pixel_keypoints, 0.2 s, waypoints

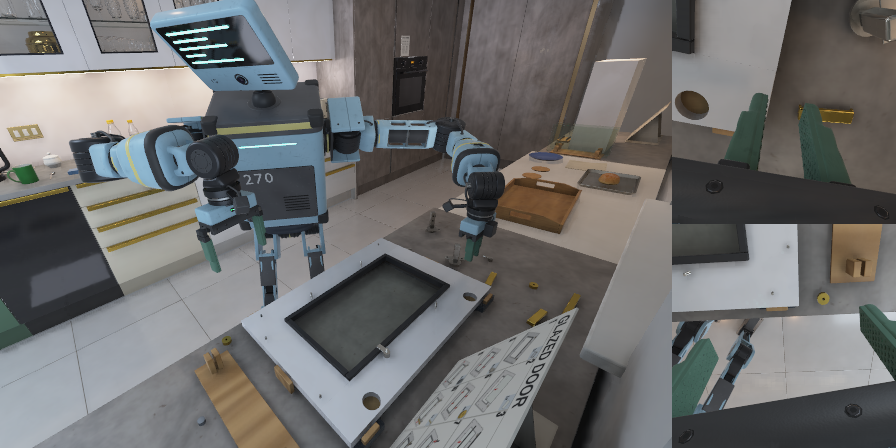R -207 60 648, 10 89 44, -60 40 -69, 110. L 388 86 858, 5 88 47, 73 -35 58, 26. Base. Camera 610, -5 -88 -47

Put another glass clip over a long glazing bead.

L649478535645528532638538533 B500500500
